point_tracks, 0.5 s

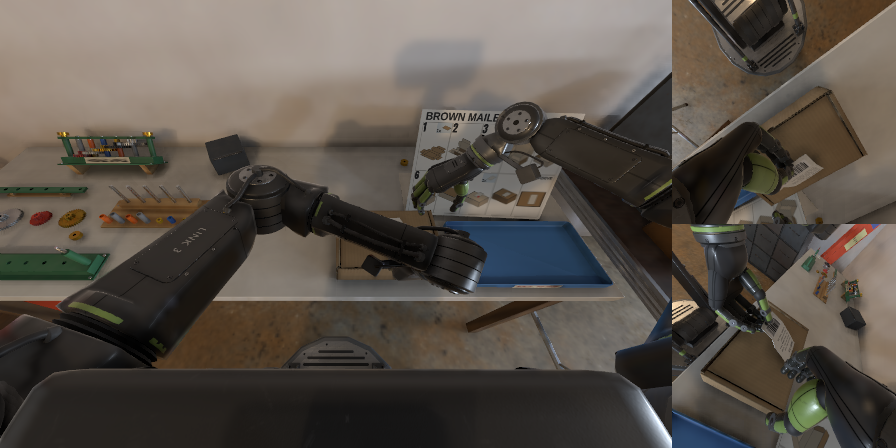R 249 -38 560, 13 62 78, -99 5 13, 59, tips 15 10 125, 21 84 125, 4 84 126, -13 84 121, -27 87 109. L 132 40 522, -5 -52 85, -2 -85 -52, 0, tips 16 -41 123, 21 -51 125, 5 -50 125, -12 -47 122, -28 -49 109. Base. Head 0 55. Camera 1295, 0 -57 -82
0: (448.9, 168.0, 0.466)
1: (453.6, 206.4, 0.554)
2: (419.7, 208.3, 0.565)
3: (0.015, 0.010, 0.125)
4: (0.021, 0.084, 0.125)
5: (0.004, 0.084, 0.126)
6: (-0.013, 0.084, 0.121)
7: (-0.027, 0.087, 0.109)
10: (410.0, 279.1, 0.420)
11: (393.1, 237.1, 0.516)
12: (392.1, 244.2, 0.527)
13: (0.016, -0.041, 0.123)
14: (0.021, -0.051, 0.125)
15: (0.005, -0.050, 0.125)
16: (-0.012, -0.047, 0.122)
17: (-0.028, -0.049, 0.109)
base: (0.000, 0.000, 0.000)
head: (0.001, 0.960)

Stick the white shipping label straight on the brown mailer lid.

0: (448.9, 168.1, 0.466)
1: (453.8, 206.4, 0.554)
2: (419.6, 208.4, 0.565)
5: (0.004, 0.085, 0.126)
6: (-0.013, 0.085, 0.121)
10: (409.9, 275.4, 0.426)
11: (392.9, 233.6, 0.521)
12: (392.0, 240.6, 0.532)
13: (0.019, -0.068, 0.110)
14: (0.019, -0.034, 0.117)
15: (0.005, -0.040, 0.120)
head: (0.000, 0.959)
